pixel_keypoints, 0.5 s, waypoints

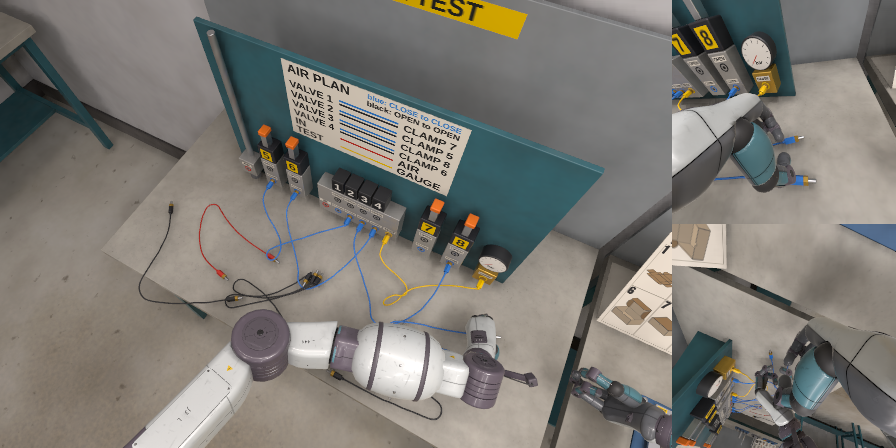R 527 326 938, -76 -55 36, 6 49 87, 8, tips 24 38 133, 26 79 136, 9 54 93. L 382 308 1086, 33 45 83, -1 88 -48, 11, tips 24 -34 133, 26 -78 135, 8 -54 92. Base. Camera 1949, -3 -47 -88

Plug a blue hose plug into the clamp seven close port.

R790776501739717498733721504t500499500i500500500m500500499 L641641513644665516642651512t500496501i500499501m501500501 B500500500
